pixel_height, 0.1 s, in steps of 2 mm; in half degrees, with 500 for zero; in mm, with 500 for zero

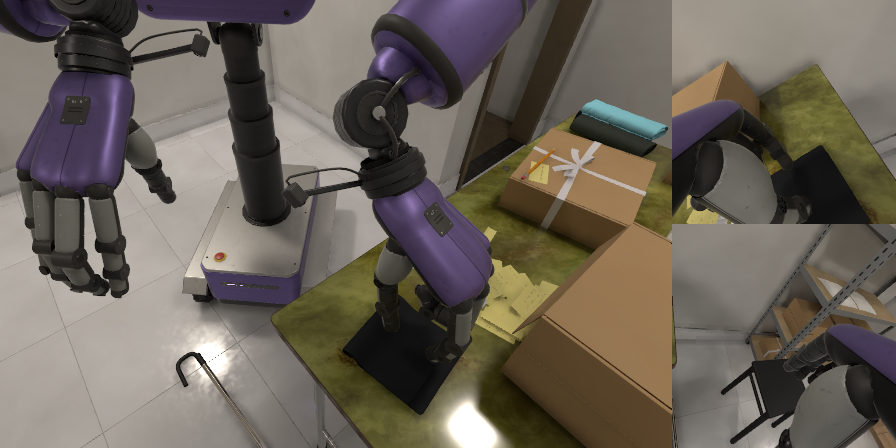R -311 440 417, 0 100 0, -9 0 -100, 168, tips 26 -19 216, 37 182 218, 7 183 219, -22 184 213, -49 181 180. L 129 532 301, -5 100 -5, -77 0 64, 26, tips 35 -49 219, 37 -128 220, 9 -76 138, -17 -71 117, -37 -68 105. Camera 1355, 1 71 71, 100 -1 0

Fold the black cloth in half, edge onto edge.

R140232457t500500500i500500500 L412327411500500500493t501492499i500500500m500498507r500500500l500500500
